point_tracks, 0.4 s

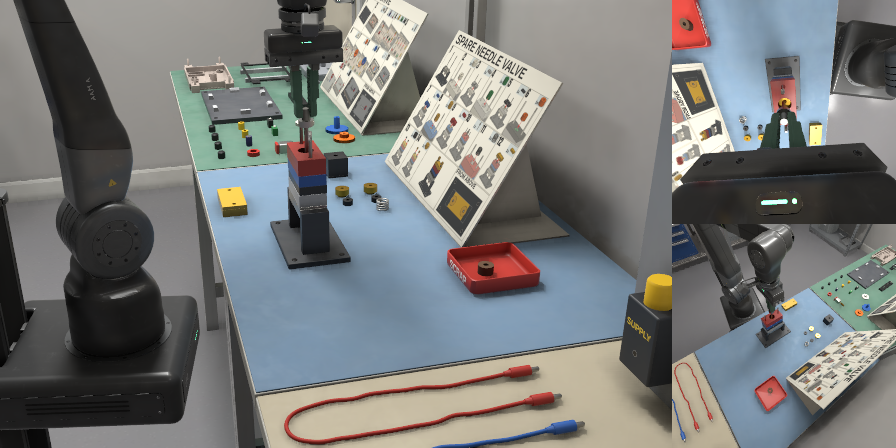R -47 -178 1288, 2 91 41, -97 11 -22, 11. Base. Camera 598, -1 -91 -41
0: (301.8, 28.9, 1.239)
1: (314.1, 106.6, 1.291)
2: (294.6, 108.3, 1.285)
base: (0.000, 0.000, 0.000)

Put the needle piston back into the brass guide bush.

0: (302.4, 34.6, 1.242)
1: (313.4, 111.9, 1.294)
2: (296.4, 113.4, 1.289)
